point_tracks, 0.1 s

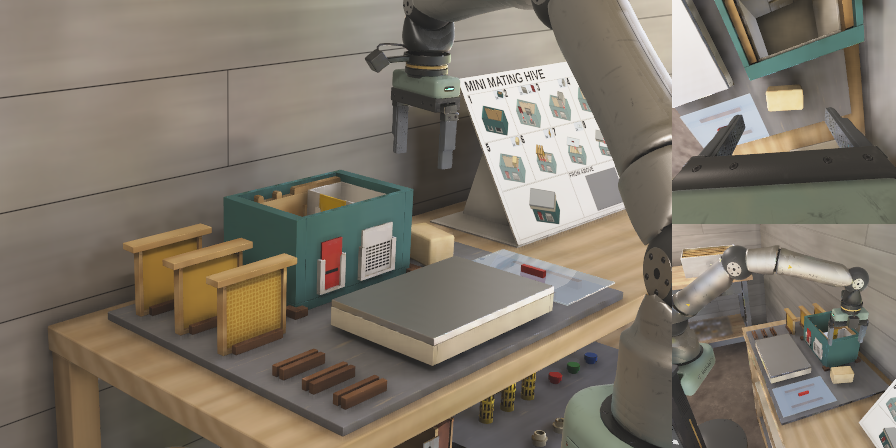R 131 -109 1582, -3 95 30, -54 -26 80, 102. Base. Camera 554, 3 -95 -30
0: (425.1, 73.0, 1.546)
1: (446.0, 160.3, 1.533)
2: (397.3, 143.5, 1.630)
base: (0.000, 0.000, 0.000)

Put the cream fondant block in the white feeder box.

0: (427.4, 87.1, 1.556)
1: (448.1, 174.0, 1.542)
2: (399.8, 156.5, 1.640)
